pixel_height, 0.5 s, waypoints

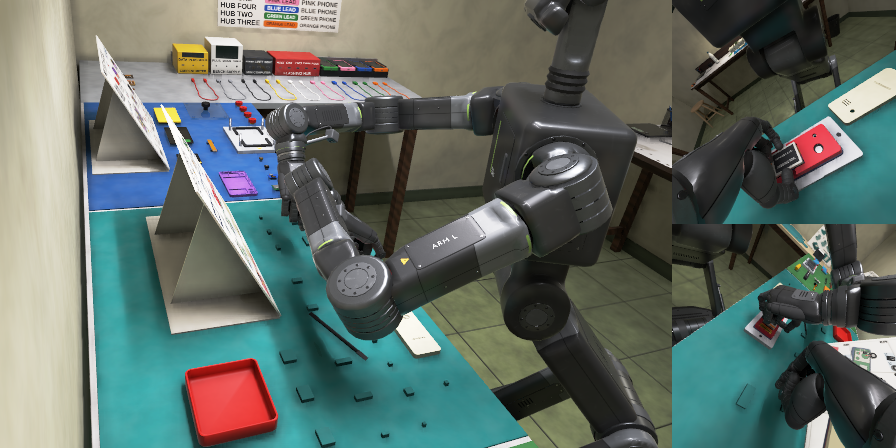R -7 574 1055, 0 100 1, 38 1 -92, 0, tips 21 44 80, 18 47 124, 6 44 75, -10 40 66, -23 38 60. L 113 610 947, 6 99 -10, -93 2 -37, 18, tips 17 -24 106, 17 -69 107, 7 -45 63, -10 -42 56, -22 -42 51. Base. Camera 634, 6 47 88, 99 -12 0

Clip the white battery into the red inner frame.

R300224060500500500500t500501500i500501500m500500500r500500500l500500500 L355273021500500500485t500497499i500504498m500500500r500500500l501501501 B500500500
